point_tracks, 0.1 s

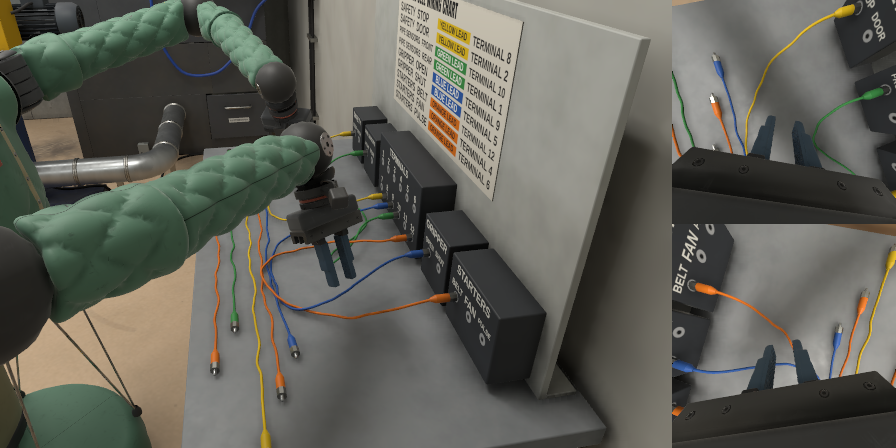R 8 83 847, 27 95 18, -78 32 -54, 25. L -100 -189 1305, 15 57 81, 94 16 -29, 25. Base. Camera 600, 0 -86 -51
0: (319.5, 203.6, 0.825)
1: (350.4, 269.0, 0.859)
2: (329.1, 279.4, 0.835)
10: (284.0, 111.8, 1.208)
11: (303.3, 148.6, 1.298)
12: (286.7, 146.4, 1.311)
base: (0.000, 0.000, 0.000)

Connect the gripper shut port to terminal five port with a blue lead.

0: (310.0, 207.8, 0.821)
1: (338.7, 276.2, 0.847)
2: (314.4, 284.7, 0.828)
10: (277.2, 108.6, 1.239)
11: (293.9, 143.9, 1.334)
12: (276.8, 142.8, 1.341)
